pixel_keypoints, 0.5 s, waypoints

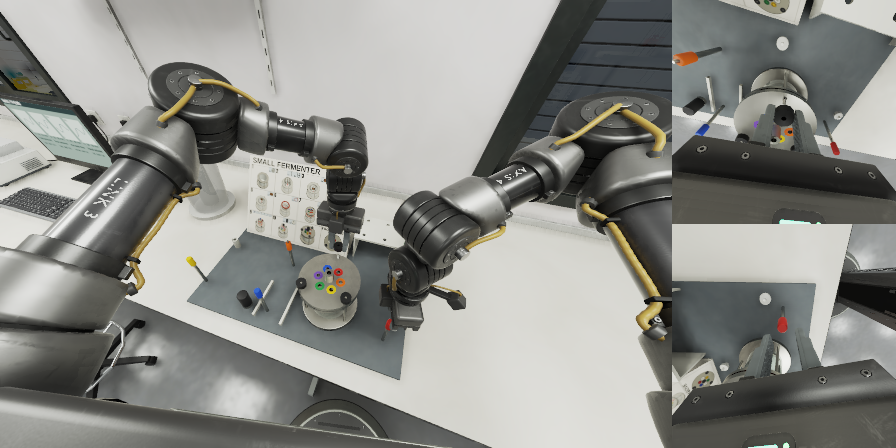R 131 207 502, 0 69 72, -7 72 -69, 32. L 7 58 612, -4 79 62, 96 21 -20, 25. Base. Camera 688, 0 -70 -72

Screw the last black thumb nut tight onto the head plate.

L504486529505539529498536521 B500500500
